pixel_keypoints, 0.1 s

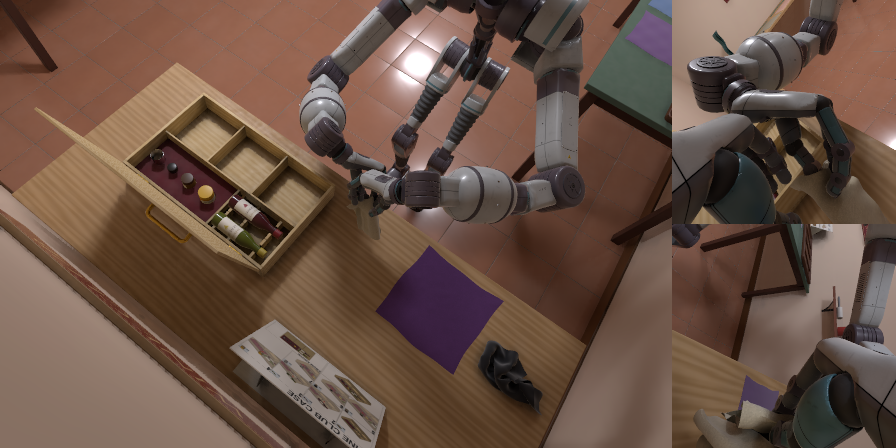R 110 -71 1320, 17 92 35, 95 -25 19, 0, tips 22 44 154, 30 64 155, 5 62 155. L 86 -55 1249, -26 53 81, 65 71 -26, 35, tips 22 -30 153, 30 -86 154, 6 -86 154. Base. Camera 2197, 8 -40 -91

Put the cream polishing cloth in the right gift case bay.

R529406500t501515496i499490496m501496498 L545431484537481484522458486t500502500i500498500m500499500 B500500500
